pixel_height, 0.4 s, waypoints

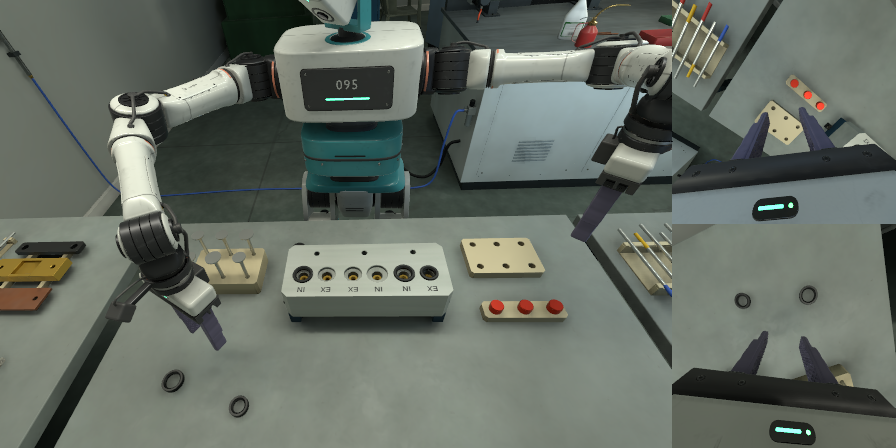R -289 568 286, -3 100 -5, -85 0 52, 59. L 425 437 408, 0 100 0, -69 0 -72, 55. Base. Camera 664, -5 71 71, 100 7 0

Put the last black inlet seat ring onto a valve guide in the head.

R166369051496483503500 L586222228500500500500 B500500500
